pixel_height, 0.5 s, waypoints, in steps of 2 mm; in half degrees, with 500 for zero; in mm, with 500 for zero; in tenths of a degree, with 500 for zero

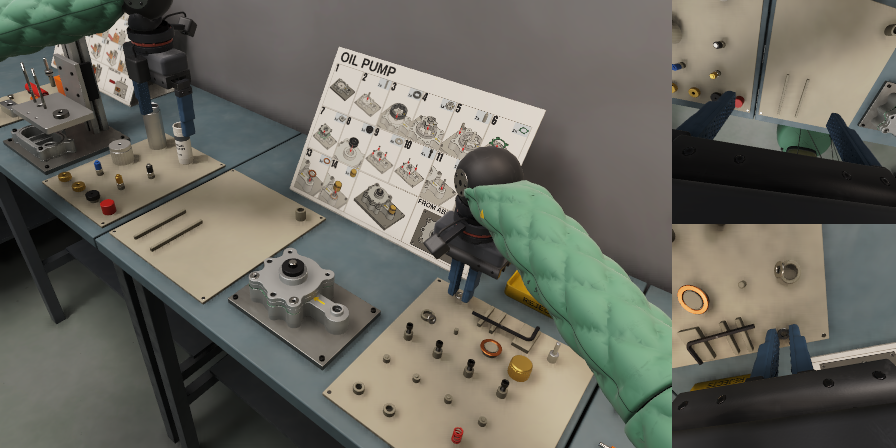R 214 576 584, 0 100 0, -77 0 64, 14. L -282 405 819, -1 100 0, 77 0 -64, 110. Base. Camera 1388, 2 61 79, 100 -3 0

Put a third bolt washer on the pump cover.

R455268428500500500499 L165116491 B500500500
